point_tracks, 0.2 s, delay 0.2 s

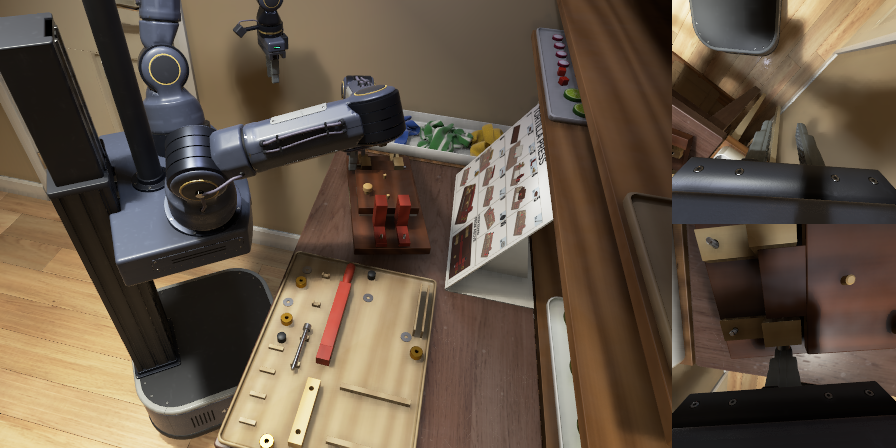R 45 -158 1294, -4 72 70, 4 70 -71, 0. L -181 -428 1379, -3 72 69, -39 -65 65, 30. Base. Camera 1601, 3 -71 -70
0: (354.5, 126.5, 1.210)
1: (351.4, 162.3, 1.301)
2: (351.9, 166.8, 1.287)
10: (269.6, 33.2, 1.296)
11: (269.6, 70.7, 1.396)
12: (274.9, 78.5, 1.363)
base: (0.000, 0.000, 0.000)

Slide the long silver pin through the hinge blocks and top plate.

0: (355.5, 116.8, 1.191)
1: (351.8, 149.7, 1.295)
2: (353.2, 162.7, 1.253)
10: (269.7, 33.2, 1.296)
11: (269.7, 70.7, 1.396)
12: (275.0, 78.5, 1.363)
